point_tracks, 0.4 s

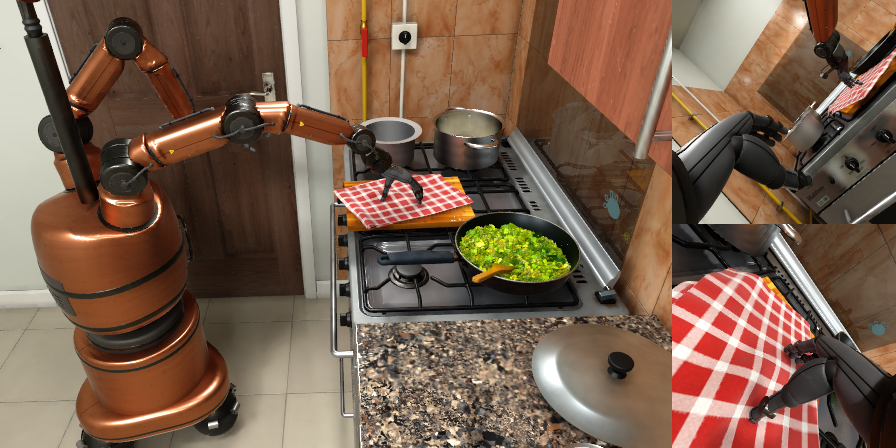R 178 -72 1504, 5 83 56, 100 -4 -5, 81, tips 12 -8 104, 18 89 104, 4 91 105, -11 90 102. L -233 -252 1670, 73 57 38, -68 62 39, 61, tips 12 -2 104, 18 -76 106, 3 -76 105, -11 -76 102. Camera 1707, -3 -83 -55
0: (399.7, 158.2, 1.437)
1: (381.0, 197.7, 1.506)
2: (417.5, 196.3, 1.501)
3: (0.012, -0.008, 0.104)
4: (0.018, 0.089, 0.104)
5: (0.004, 0.091, 0.105)
6: (-0.011, 0.090, 0.102)
10: (227.6, 115.9, 1.624)
11: (250.8, 149.8, 1.685)
12: (267.4, 132.0, 1.654)
13: (0.012, -0.002, 0.104)
14: (0.018, -0.076, 0.106)
15: (0.003, -0.076, 0.105)
16: (-0.011, -0.076, 0.102)

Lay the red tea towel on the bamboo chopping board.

0: (400.1, 161.7, 1.442)
1: (383.2, 198.9, 1.519)
2: (415.5, 201.8, 1.498)
3: (0.018, -0.006, 0.105)
5: (0.002, 0.087, 0.106)
10: (228.2, 116.0, 1.624)
11: (251.3, 150.0, 1.686)
12: (268.0, 132.2, 1.654)
14: (0.018, -0.076, 0.105)
15: (0.003, -0.075, 0.105)
